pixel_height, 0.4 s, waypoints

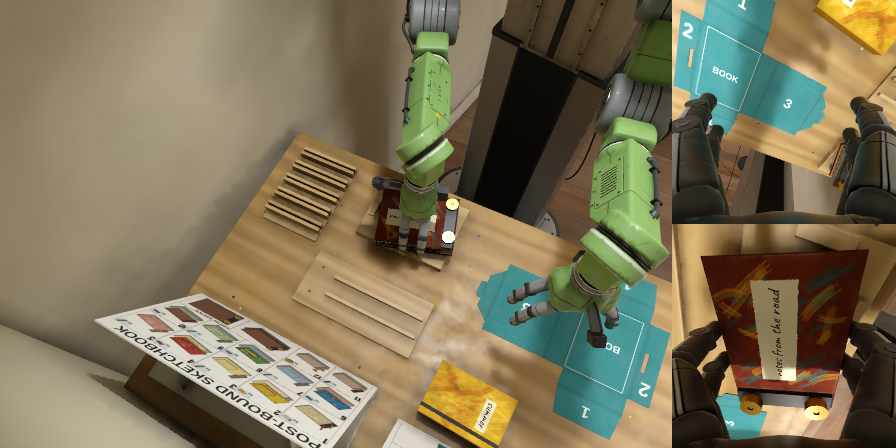R 79 963 493, 0 100 0, 21 0 98, 109, tips 18 -66 146, 18 59 146, -18 59 146, -18 -65 146. L 292 846 254, 0 100 0, -100 0 7, 126, tips 18 74 147, 18 -74 147, -18 -74 147, -18 74 147. Base. Camera 1014, -8 89 45, 100 9 0

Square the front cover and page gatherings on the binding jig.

R415217053499504501484t500514502i500484502m500486502r500516502 L560310169i500500500m500500500r500500500 B500500500
